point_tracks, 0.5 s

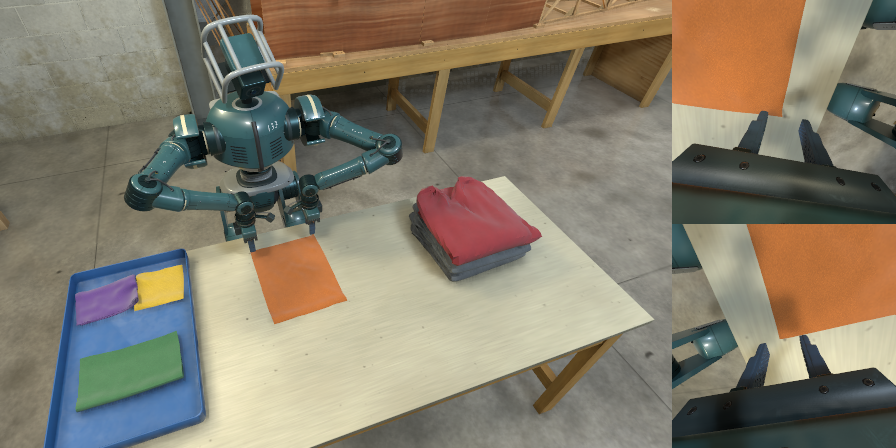R -309 71 1473, -2 67 75, 33 71 -62, 44. L -99 8 1539, -3 67 74, -33 -71 62, 44. Base. Camera 1938, 0 -71 -70
0: (245.3, 220.4, 1.384)
1: (248.4, 236.2, 1.493)
2: (251.8, 249.1, 1.453)
10: (308.3, 202.9, 1.449)
11: (306.6, 219.2, 1.559)
12: (311.5, 231.3, 1.519)
base: (0.000, 0.000, 0.000)

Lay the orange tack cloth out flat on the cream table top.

0: (244.5, 214.5, 1.381)
1: (248.2, 233.1, 1.486)
2: (251.4, 245.0, 1.442)
10: (308.0, 198.8, 1.440)
11: (307.4, 217.8, 1.544)
12: (312.3, 228.8, 1.500)
